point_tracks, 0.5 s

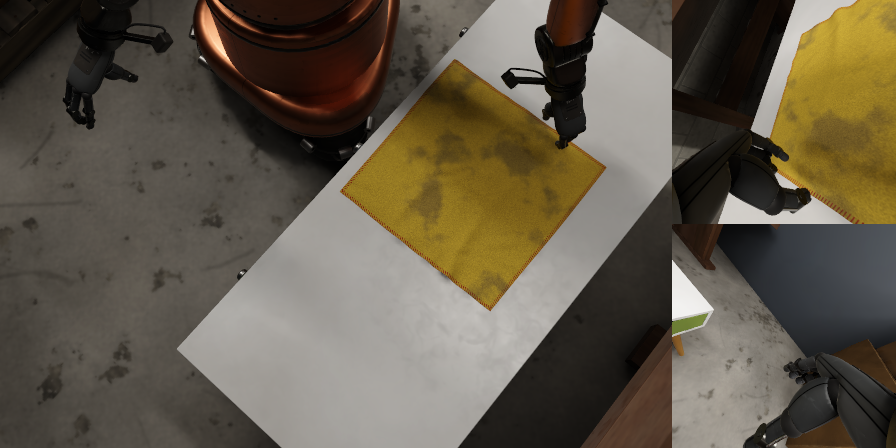R -351 -193 1069, 3 27 96, -66 73 -18, 81, tips 13 -10 103, 18 89 104, 3 90 105, -11 90 102. L 397 -172 1258, 5 8 100, -39 -92 9, 26, tips 13 -13 105, 13 -66 106, 5 -36 63, -8 -34 56. Camera 1678, -3 -27 -96
0: (78.8, 60.3, 0.954)
1: (132.0, 76.4, 1.079)
2: (85.6, 121.6, 1.060)
3: (0.013, -0.010, 0.103)
4: (0.018, 0.089, 0.104)
5: (0.003, 0.090, 0.105)
6: (-0.011, 0.090, 0.102)
10: (570.9, 113.4, 1.138)
11: (546.8, 117.5, 1.260)
12: (557.3, 140.2, 1.256)
13: (0.013, -0.013, 0.105)
14: (0.013, -0.066, 0.106)
15: (0.005, -0.036, 0.063)
16: (-0.008, -0.034, 0.056)

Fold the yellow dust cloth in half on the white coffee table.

0: (78.7, 60.4, 0.954)
1: (132.0, 76.5, 1.079)
2: (85.5, 121.7, 1.060)
10: (587.4, 119.8, 1.134)
11: (555.4, 129.6, 1.256)
12: (573.8, 147.0, 1.251)
